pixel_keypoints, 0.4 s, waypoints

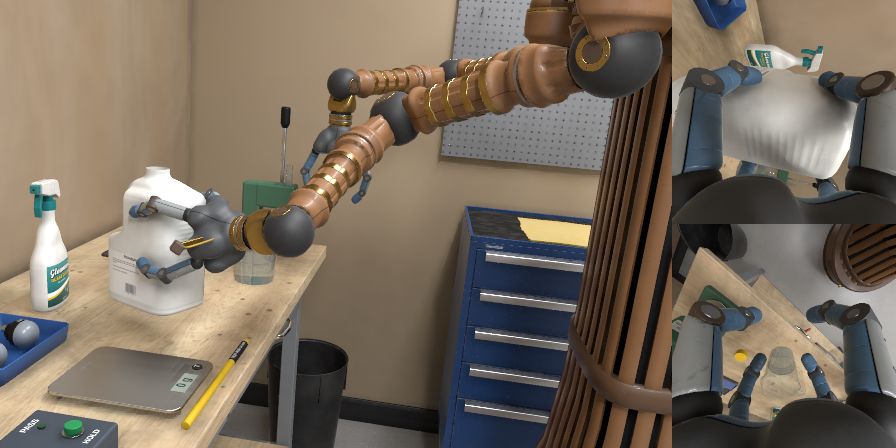R -4 -78 1634, -8 97 24, -18 23 -96, 90, tips 0 -55 179, 55 0 179, 0 55 179, -55 0 178. L -309 21 1137, -83 3 55, -47 -56 -68, 137, tips 0 75 179, 66 15 178, -16 -82 178, -82 -21 177. Camera 1432, 8 -97 -24

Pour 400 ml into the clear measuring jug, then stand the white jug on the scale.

R501387500501449498494460503t500500500i500500500m501499500r500500500 L368540405287506410344573411t500465493i455482486m516550491r552525491
